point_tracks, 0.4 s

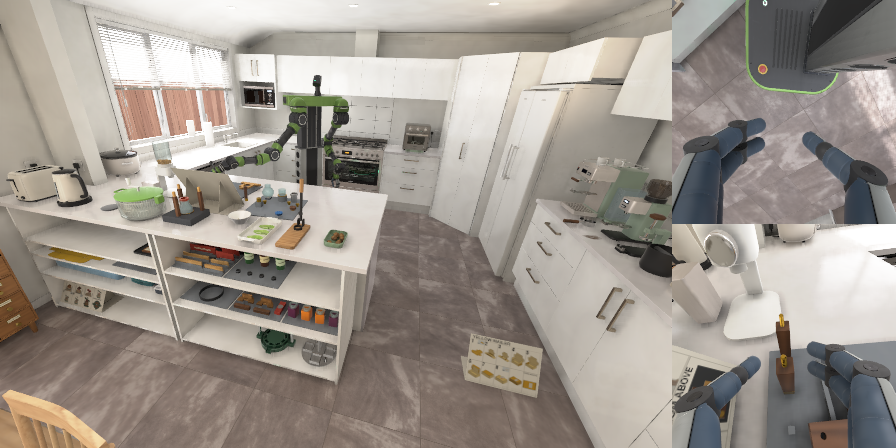R -963 -340 2093, -81 37 46, 31 -40 86, 50, tips 0 -34 145, 12 33 147, -12 33 147. L -10 -388 2896, -4 90 44, -58 -38 72, 40, tips 0 29 145, 12 -28 146, -12 -28 146. Base. Camera 1675, 4 -90 -44
0: (216.0, 170.1, 2.038)
1: (202.8, 178.8, 2.063)
2: (209.4, 176.3, 2.123)
3: (0.000, -0.034, 0.145)
4: (0.012, 0.033, 0.147)
5: (-0.012, 0.033, 0.147)
10: (334.5, 174.1, 2.843)
11: (332.4, 184.6, 2.917)
12: (335.7, 186.3, 2.874)
13: (0.000, 0.029, 0.145)
14: (0.012, -0.028, 0.146)
15: (-0.012, -0.028, 0.146)
base: (0.000, 0.000, 0.000)

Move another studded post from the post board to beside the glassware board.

0: (216.8, 174.0, 2.051)
1: (203.7, 182.6, 2.076)
2: (210.2, 180.0, 2.136)
5: (-0.012, 0.034, 0.147)
10: (334.5, 174.1, 2.843)
11: (332.4, 184.6, 2.918)
12: (335.7, 186.3, 2.874)
14: (0.012, -0.027, 0.147)
15: (-0.012, -0.027, 0.147)
